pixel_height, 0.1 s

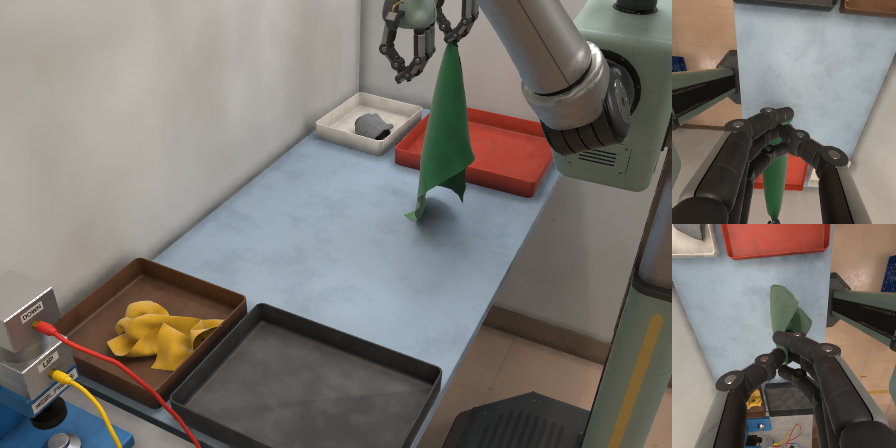R 238 481 1395, 0 100 0, 88 0 -47, 0, tips 0 -7 143, 23 -3 144, 0 10 148, -23 -2 144. L 124 478 1184, 0 100 0, -88 0 47, 0, tips 0 3 143, 23 1 144, 0 -7 147, -23 1 144. Base. Camera 933, 0 56 83, 100 0 0

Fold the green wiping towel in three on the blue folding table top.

R452031453t500507497i500501500m500490496r500500499 L404070455t500494497i500500500m500507497r500500501 B500500500
